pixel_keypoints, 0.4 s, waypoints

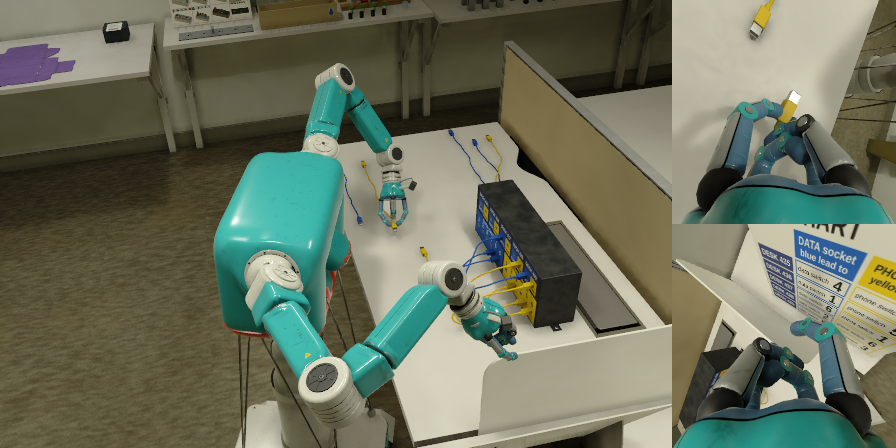R 341 239 1337, 68 65 34, -71 50 49, 0, tips 0 17 96, 19 0 123, 0 -16 69, -18 0 123. L 180 -2 2146, 5 99 -10, -4 -10 -99, 0, tips 0 -18 96, 11 0 121, 0 16 68, -13 0 121. Base. Camera 2014, -7 -81 -58

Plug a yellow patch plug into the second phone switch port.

R636625500678678500669684500t500506489i500500500m500499508r500500500 L570451459580508457578509457t500494489i487500493m500500509r514500492 B500500500
